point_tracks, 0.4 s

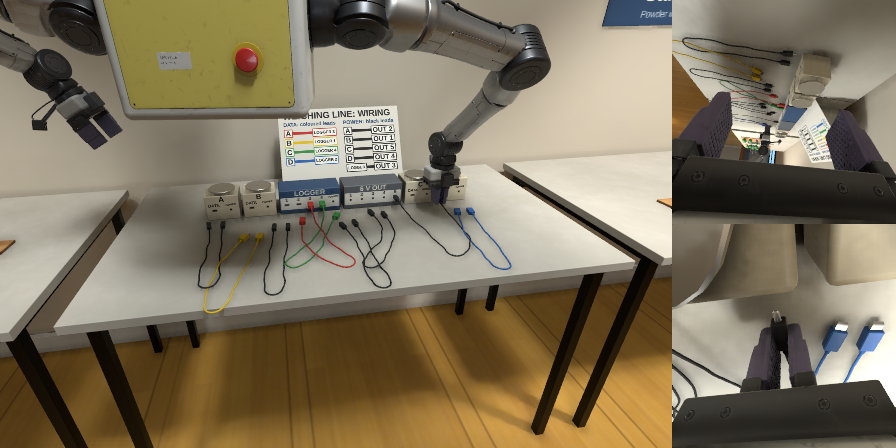R 316 -79 1179, 1 88 47, 98 -11 19, 12. L -571 -219 948, 48 74 47, -15 -46 87, 94. Base. Camera 1270, -2 -88 -47
0: (442.2, 160.2, 1.123)
1: (432.7, 198.0, 1.176)
2: (442.2, 197.0, 1.182)
10: (65.6, 91.1, 0.891)
11: (113.1, 129.1, 0.998)
12: (95.7, 141.1, 0.898)
base: (0.000, 0.000, 0.000)

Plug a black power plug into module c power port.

0: (435.5, 159.1, 1.138)
1: (428.1, 196.4, 1.192)
2: (434.2, 195.9, 1.195)
10: (65.5, 91.0, 0.891)
11: (113.0, 129.0, 0.998)
12: (95.6, 141.0, 0.898)
base: (0.000, 0.000, 0.001)
